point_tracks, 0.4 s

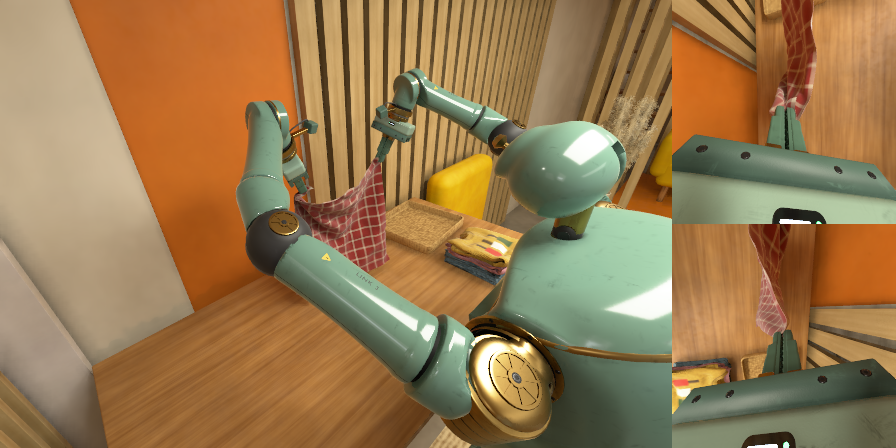R 133 -201 940, -32 81 50, -80 -51 32, 2. L -87 -92 778, 23 51 83, 46 70 -55, 2. Base. Camera 1477, -6 -87 -50
0: (395.7, 117.7, 0.880)
1: (382.1, 158.0, 0.937)
2: (376.1, 154.8, 0.943)
10: (282.5, 152.7, 0.678)
11: (301.8, 188.9, 0.772)
12: (298.4, 183.3, 0.784)
base: (0.000, 0.000, 0.000)

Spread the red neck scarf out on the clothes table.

0: (395.5, 117.5, 0.898)
1: (380.9, 157.2, 0.946)
2: (375.9, 154.3, 0.956)
10: (271.0, 158.0, 0.677)
11: (296.9, 189.0, 0.773)
12: (292.6, 184.9, 0.784)
